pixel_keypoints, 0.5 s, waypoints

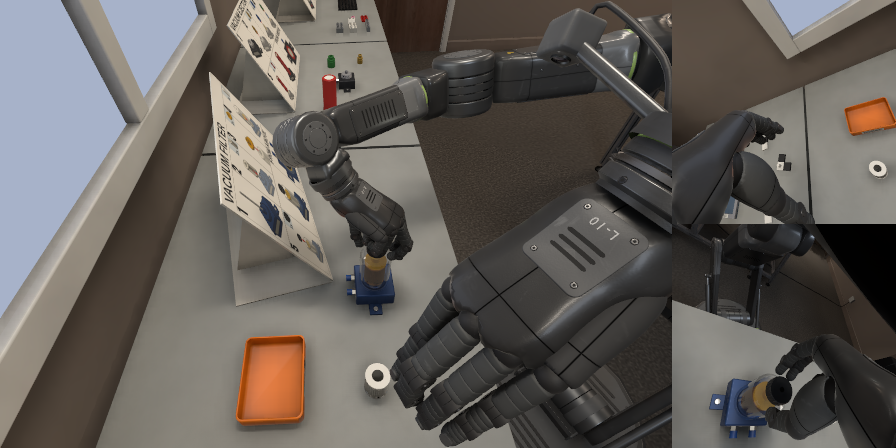R 68 35 601, 3 67 74, 94 24 -25, 41, tips 14 19 124, 24 75 126, 5 76 126, -10 42 58, -22 41 52. L 102 87 264, 3 67 74, 91 -33 26, 96, tips 15 12 123, 21 -106 124, 4 -106 125, -13 -107 122, -28 -104 102. Camera 1457, -3 -67 -74

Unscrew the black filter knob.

R543452501524516513555545488t501498500i500502500m501501500r500500507l501498506 L699518498
